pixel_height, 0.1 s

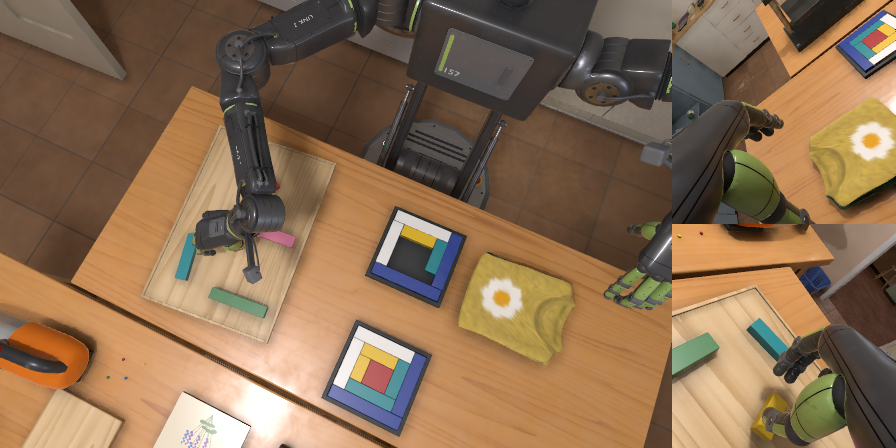R -245 937 203, -4 100 0, -100 -4 -4, 33, tips 15 23 124, 23 70 125, 6 71 126, -10 40 66, -21 39 59. L 455 723 132, 0 100 0, 41 0 91, 96, tips 15 12 123, 21 -106 124, 4 -106 125, -13 -107 122, -28 -104 102. Base. Camera 1014, -1 96 26, 100 1 0

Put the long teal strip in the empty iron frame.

R204249074500512501499t500500500i500500500m500500500r500500500l500500499 L623261291
